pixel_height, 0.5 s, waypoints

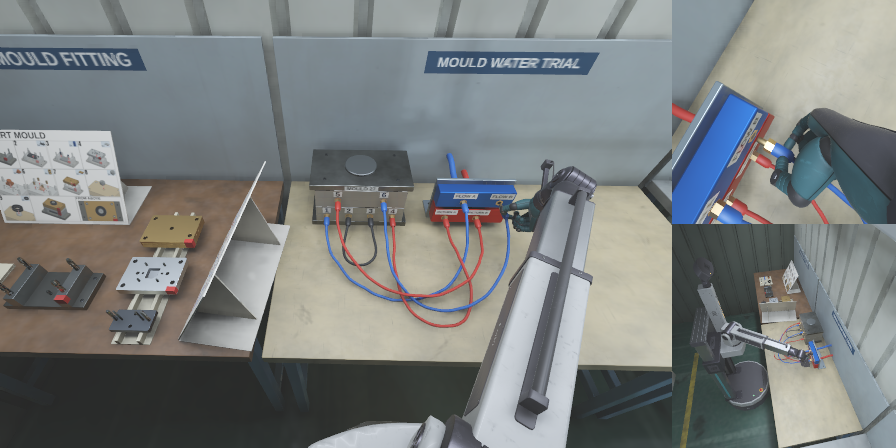R 492 712 664, -69 63 35, 69 72 6, 0, tips 18 36 104, 19 61 104, 7 33 70, -8 29 64, -17 31 57. Base. Camera 823, 0 75 66, 100 0 0

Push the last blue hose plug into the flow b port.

R500214110500500500500t502524479i505479485m500500500r500500499l500500501 B500500500
